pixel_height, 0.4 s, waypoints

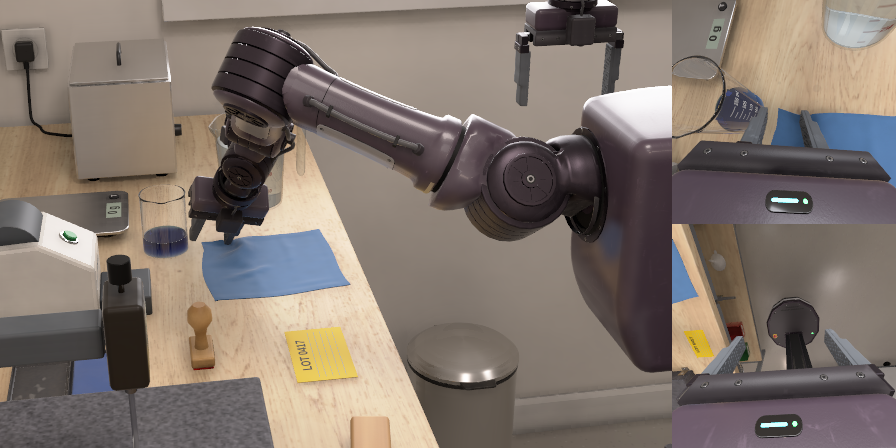R 306 465 1446, 0 100 0, 99 0 17, 110. L -197 728 1569, -35 79 51, 93 25 26, 44. Camera 752, 0 41 91, 100 1 0

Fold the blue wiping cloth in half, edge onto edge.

R563092286 L207236020498499501500
